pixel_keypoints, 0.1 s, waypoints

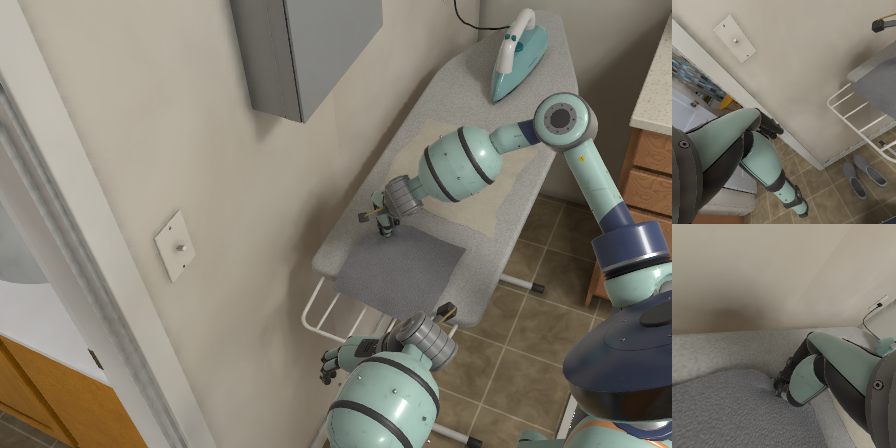R 106 11 1609, 8 68 72, -22 -70 68, 0, tips 13 36 124, 20 41 122, 3 50 125, -13 47 121. L 51 246 1174, 8 67 74, 89 29 -36, 96, tips 15 12 123, 21 -106 124, 4 -106 125, -13 -107 122. Camera 2097, -8 -67 -74

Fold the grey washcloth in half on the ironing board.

R546447501550512499546499502t506529486i498488494m501490495r500501500 L527667501
